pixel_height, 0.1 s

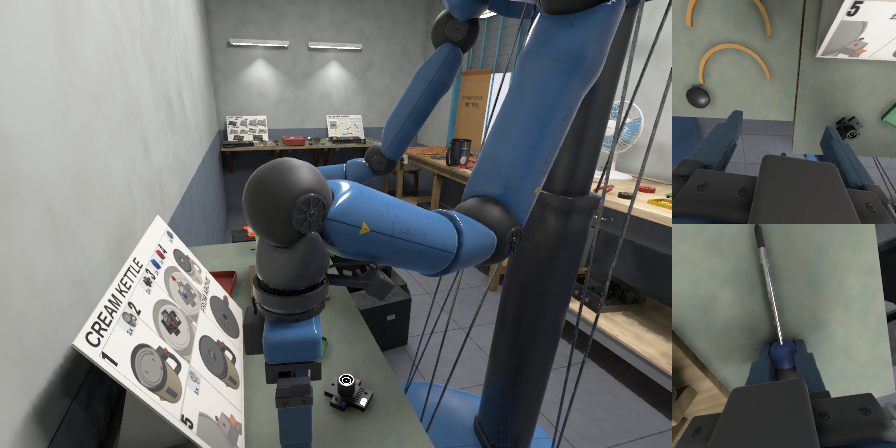R -167 492 1099, 0 100 0, 0 0 100, 27. L -40 311 290, 0 100 0, -11 0 99, 94. Base. Camera 507, 0 35 94, 100 -1 0

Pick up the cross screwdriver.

R285245020500500500473 L295397202 B500500500
